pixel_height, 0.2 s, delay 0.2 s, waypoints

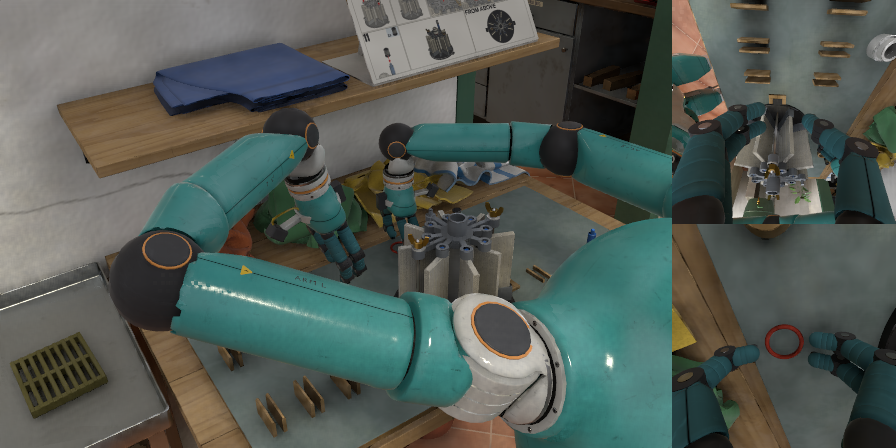R 85 733 1075, 0 100 0, 36 0 -93, 48, tips 0 -33 129, 12 32 131, -12 32 130. L -29 556 777, 22 97 13, -51 0 86, 40, tips 0 29 146, 12 -28 146, -12 -28 146. Base. Camera 753, -3 53 85, 100 6 0

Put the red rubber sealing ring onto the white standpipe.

R398248012501500501499t500500500i500500500m500499500 L339262197500501500500t500500500i500500500m500501500 B500500500
